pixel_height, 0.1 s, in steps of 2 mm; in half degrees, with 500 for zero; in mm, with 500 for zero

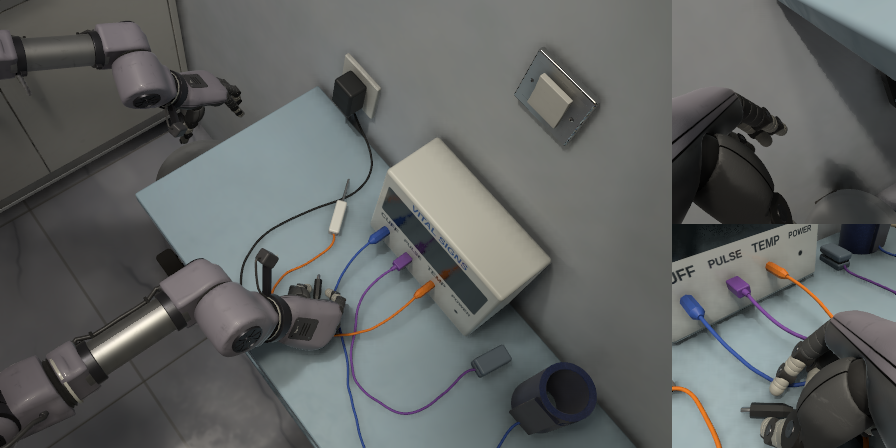R 62 1019 338, 7 81 58, 94 14 -31, 9, tips 15 29 124, 22 63 125, 5 44 75, -11 40 66, -27 38 59. L -136 1122 703, 0 100 0, -79 0 -61, 96, tips 15 12 123, 26 -105 124, 5 -106 125, -16 -106 122, -40 -102 103. Camera 1855, 8 91 41, 100 -9 0

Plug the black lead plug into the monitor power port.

R316294416500500500500t500500500i500500500m500500500r500500500l500501500 L210122367500500500500
